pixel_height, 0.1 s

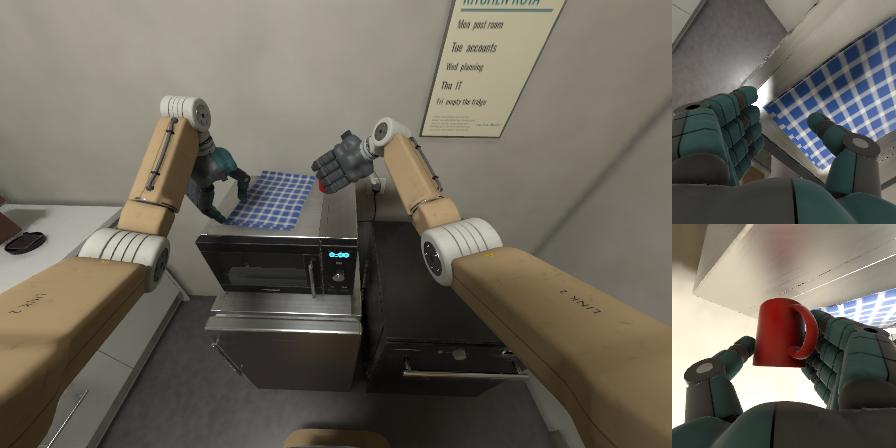R -13 402 696, -57 67 48, -65 -1 -76, 69, tips 0 -54 180, 43 41 183, 14 41 183, -14 41 183, -43 41 183. L -335 429 571, -2 99 12, 69 -7 72, 69, tips 0 49 180, 43 -46 183, 14 -46 183, -14 -46 183, -43 -46 183. Head 2 42. Camera 793, 0 68 74, 100 0 0

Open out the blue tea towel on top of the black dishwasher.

R331172393501500501485t500523496i500490498m500490498r500490498l500490498 L226200365501499500501t500501500i500501500m500501500r500501500l500501500
